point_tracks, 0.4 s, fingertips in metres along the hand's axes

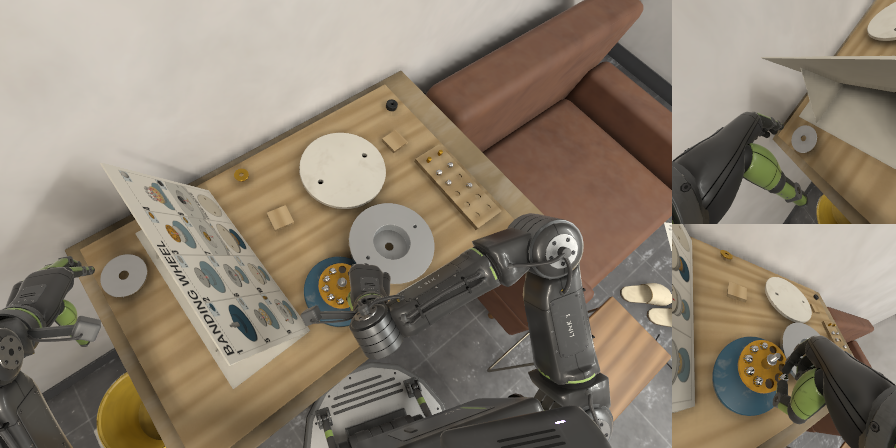R 39 143 827, -8 40 91, 8 -91 40, 4, tips 18 33 107, 18 58 109, 7 45 63, -10 43 56, -22 42 50. L -414 132 658, -7 40 91, 22 90 -38, 96, tips 15 12 123, 21 -106 124, 4 -106 125, -13 -107 122, -28 -104 102. Base. Camera 904, 8 -40 -91
0: (362.1, 276.3, 0.718)
1: (353.5, 298.0, 0.823)
2: (354.2, 286.6, 0.832)
3 thumb: (0.018, 0.033, 0.107)
4 index: (0.018, 0.058, 0.109)
5 middle: (0.007, 0.045, 0.063)
6 ring: (-0.010, 0.043, 0.056)
7 little: (-0.022, 0.042, 0.050)
10: (38.7, 284.0, 0.549)
11: (82.3, 338.7, 0.636)
12: (83.9, 269.7, 0.680)
13 thumb: (0.015, 0.012, 0.123)
14 index: (0.021, -0.106, 0.124)
15 middle: (0.004, -0.106, 0.125)
16 ring: (-0.013, -0.107, 0.122)
17 little: (-0.028, -0.104, 0.102)
base: (0.000, 0.000, 0.000)

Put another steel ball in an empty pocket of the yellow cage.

0: (358.4, 280.0, 0.731)
1: (350.4, 300.4, 0.837)
2: (351.1, 291.1, 0.845)
3 thumb: (0.018, 0.039, 0.103)
4 index: (0.020, 0.049, 0.104)
6 ring: (-0.011, 0.042, 0.057)
7 little: (-0.021, 0.041, 0.051)
10: (39.5, 283.1, 0.549)
11: (82.8, 338.0, 0.636)
12: (84.4, 269.0, 0.680)
